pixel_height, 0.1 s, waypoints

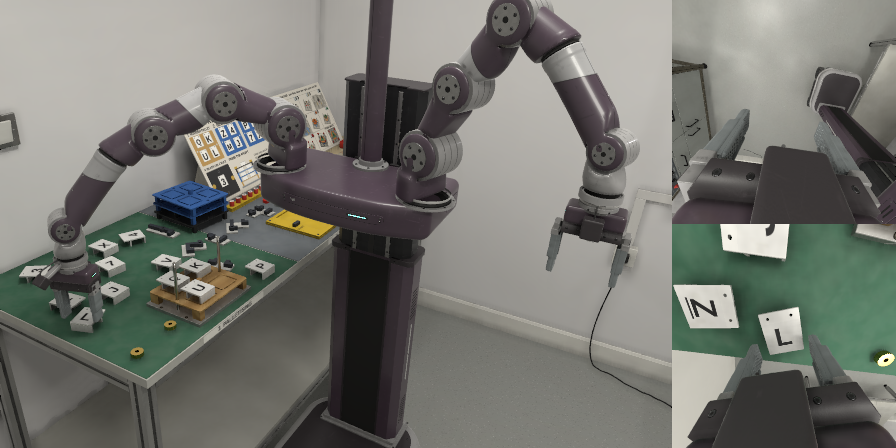R -557 774 1101, 1 100 0, 99 -1 -15, 68. L 457 494 882, 0 100 0, -88 0 48, 94. Base. Camera 817, 2 43 90, 100 -4 0

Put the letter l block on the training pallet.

R082319024500500501500 L581269323 B501500500
